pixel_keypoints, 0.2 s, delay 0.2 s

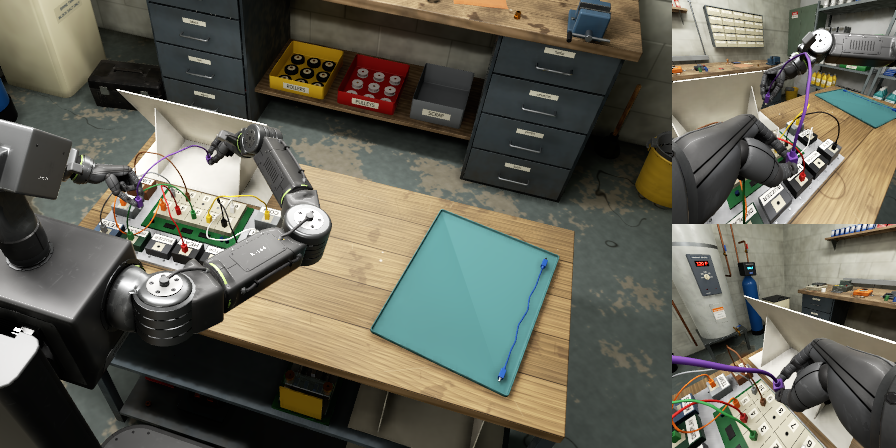R -311 -162 1466, -69 57 45, -18 -73 66, 0, tips 7 31 103, 14 48 105, 5 38 53, -9 36 47, -18 35 43. L -453 -54 1352, 50 81 30, -61 58 -55, 0, tips 14 -30 104, 13 -49 105, 6 -38 52, -9 -36 47, -18 -35 43. Base. Camera 1214, 5 -67 -74

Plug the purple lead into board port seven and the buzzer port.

R405359506375409506375401506t511524489i504475486m500500501r500500500l500500500 L269405502299474503304469500t503476489i505523489m500500500r500501499l500500500 B500500500
